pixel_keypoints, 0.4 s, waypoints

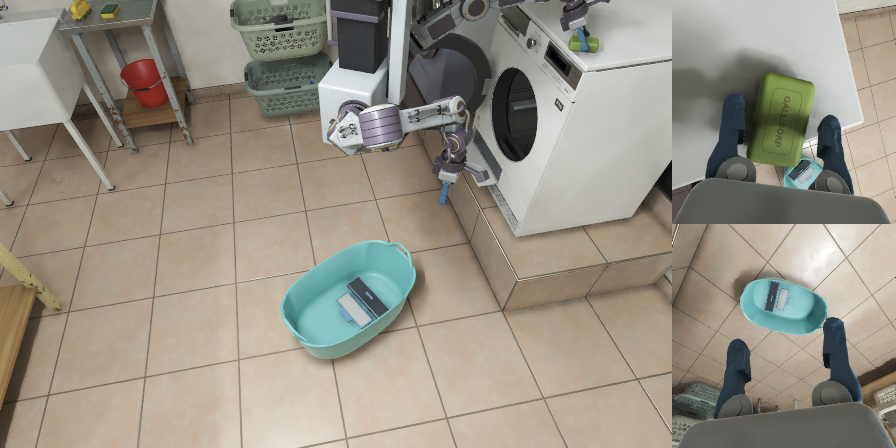R 301 -92 1205, 3 66 75, -38 70 -60, 72. L 784 -577 1393, 56 66 50, -33 73 -59, 72. Base. Camera 1868, -5 -64 -76

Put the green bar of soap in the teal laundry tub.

L735178504746236513746223496 B500500500
